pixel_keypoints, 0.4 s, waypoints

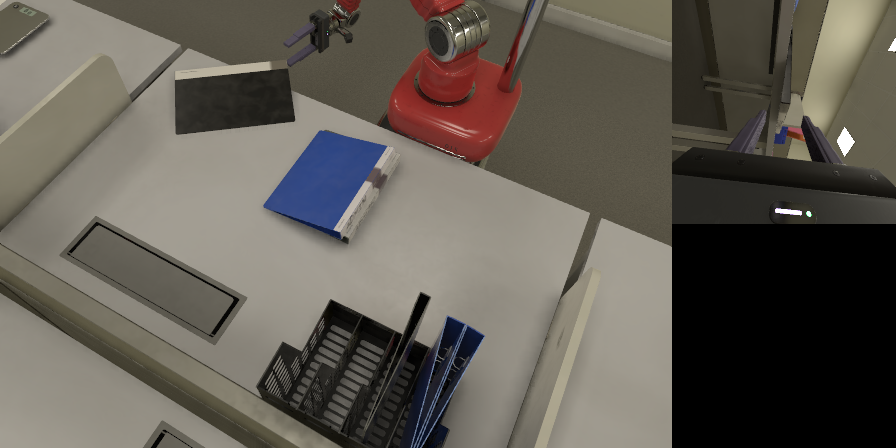R -150 -550 1687, -68 63 -38, 1 -51 -86, 66. Camera 1171, 0 -52 -86

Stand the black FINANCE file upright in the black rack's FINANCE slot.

R458239478433280472430256482
